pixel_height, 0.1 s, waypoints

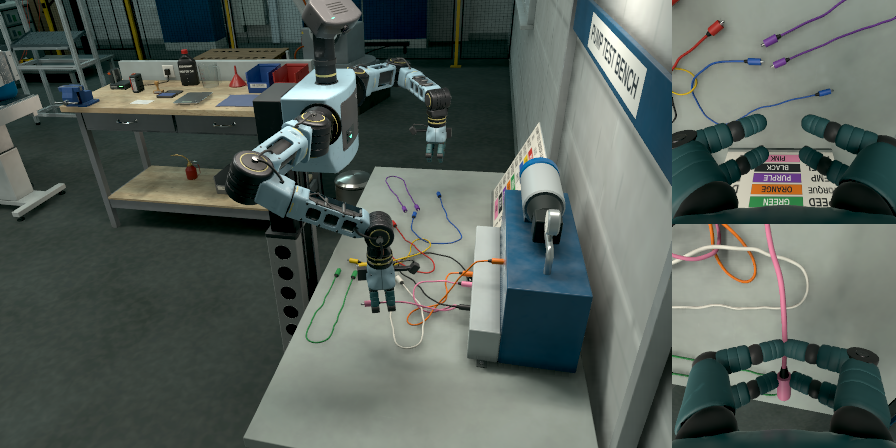R 59 814 992, 1 100 0, 3 0 -100, 0, tips 19 -5 107, 19 6 107, -19 12 107, -19 -12 107. L 297 732 1658, 0 100 0, 26 0 97, 29, tips 19 23 109, 19 -23 110, -19 -23 110, -19 23 110. Base. Camera 917, -3 50 87, 100 6 0

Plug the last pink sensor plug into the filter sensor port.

R390298125500455500500t500512489i500482483m500482483r500519482 L435161185499499500501t500501499i500500500m500500500r500500500 B500500500
